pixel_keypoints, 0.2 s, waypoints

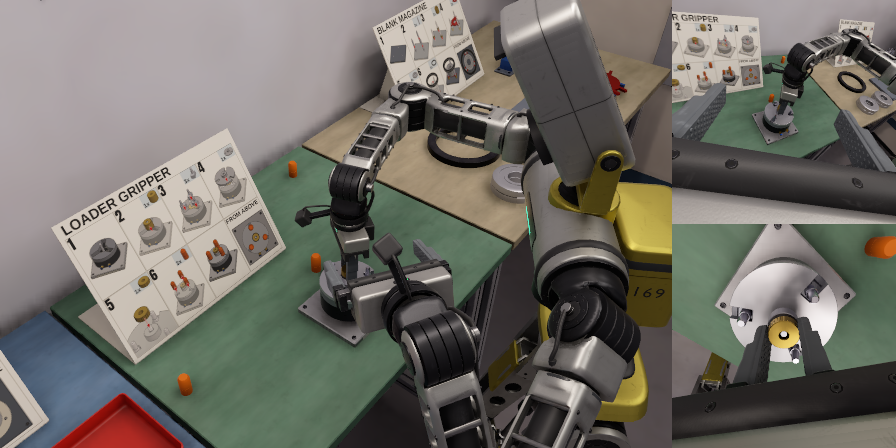R 25 87 1255, 1 76 64, -25 -62 74, 28. L 51 47 822, -24 -36 90, 96 -22 17, 110. Base. Camera 990, -1 -76 -64

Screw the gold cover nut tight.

R513495500511571508514560492 L570619500
